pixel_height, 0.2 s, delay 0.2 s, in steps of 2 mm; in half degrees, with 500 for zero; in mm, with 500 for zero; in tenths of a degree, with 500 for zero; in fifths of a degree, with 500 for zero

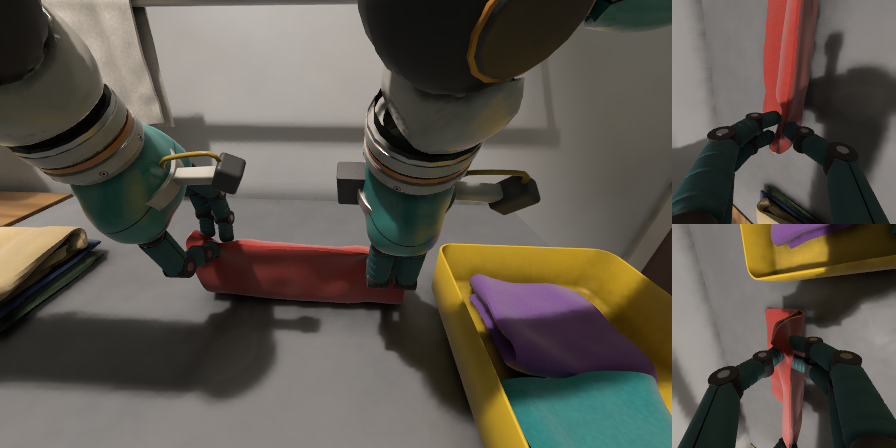R 52 172 242, 4 84 54, -6 54 -84, 1, tips 0 -7 144, 12 11 146, -12 11 145. L -137 172 258, 9 84 53, -5 54 -84, 4, tips 0 7 144, 12 -11 147, -12 -17 145. Base. Head 4 30. Camera 1060, 0 50 87, 100 0 0

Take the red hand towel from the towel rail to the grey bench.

R384292427501500500499t500509496i500491497m500492497 L206282427500500500496t500489495i500512495m500505498 B500500500
